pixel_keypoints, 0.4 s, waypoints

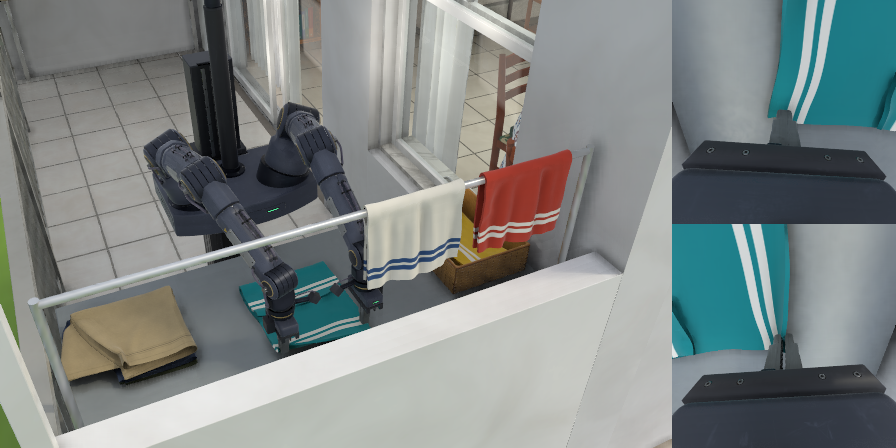R -134 313 1760, 0 80 60, 43 55 -72, 4. L 75 251 1838, 0 80 60, -44 -54 72, 0. Base. Camera 2143, 0 -80 -60

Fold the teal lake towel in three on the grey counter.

R445629499446676497448683500 L528587499523630503531644496 B500500500
